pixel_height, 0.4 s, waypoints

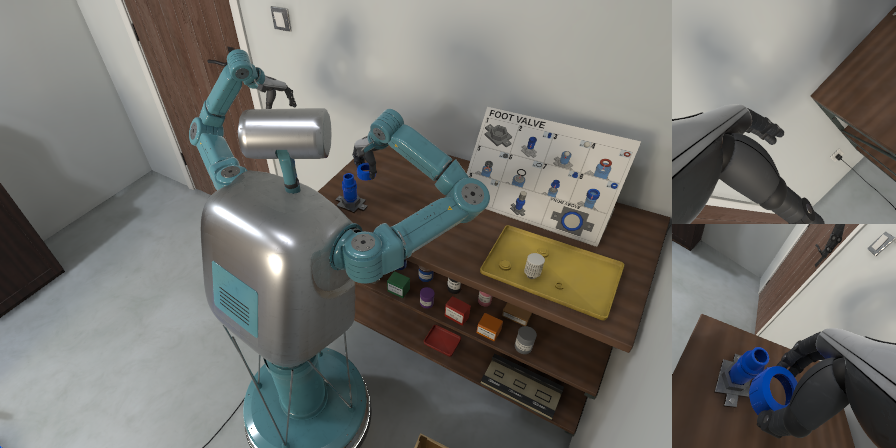R 12 831 1152, 0 100 -1, -45 1 89, 50, tips 15 14 124, 24 80 125, 6 80 125. L -256 738 1388, 0 100 0, -66 0 -75, 96, tips 15 12 123, 21 -106 124, 4 -106 125. Base. Camera 999, -7 67 74, 100 10 0

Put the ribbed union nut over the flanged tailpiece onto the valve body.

R348167150500486500486t501519497i499490499m500490498 L280110261500500500500 B500500500
